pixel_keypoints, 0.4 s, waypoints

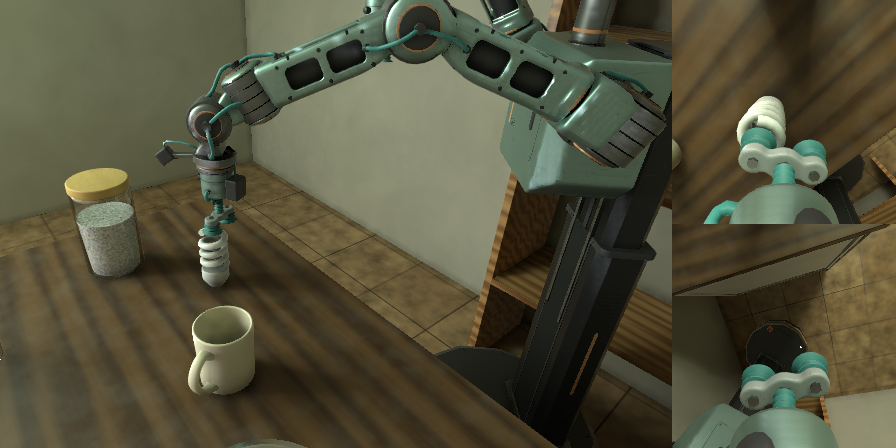R 74 -310 892, -5 92 40, -64 -33 69, 40. L -204 1 828, -5 88 48, 35 -43 83, 0. Camera 1443, 4 -86 -50

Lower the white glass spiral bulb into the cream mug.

R543151500 L375338416385441427378448426
